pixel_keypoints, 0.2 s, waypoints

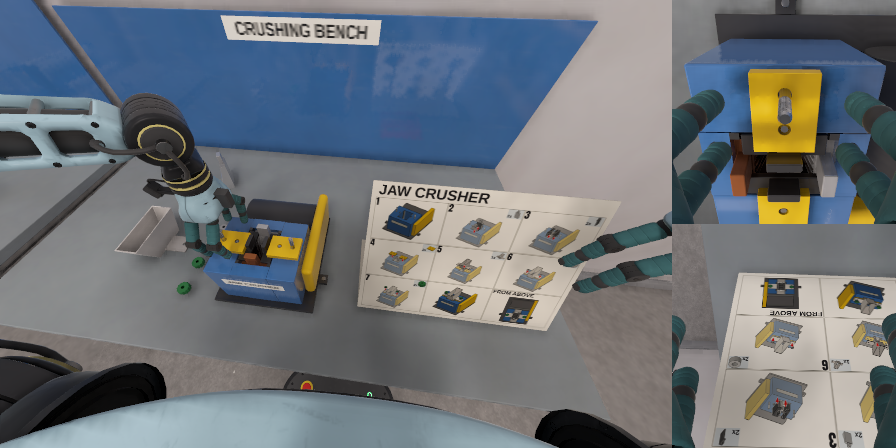R 387 68 293, 0 61 79, -100 -7 5, 112, tips 19 -66 131, 19 66 131, -19 66 131, -19 -66 131. L -220 19 450, -1 61 79, 13 -79 61, 70, tips 18 43 131, 19 -43 131, -19 -43 131, -19 43 131. Camera 545, 0 -61 -79

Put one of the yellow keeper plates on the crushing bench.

R896490500846582500740570500t500500500i500500500m500500500r500500500 L365455525402490522382548517t500500500i500500500m500500500r500500500
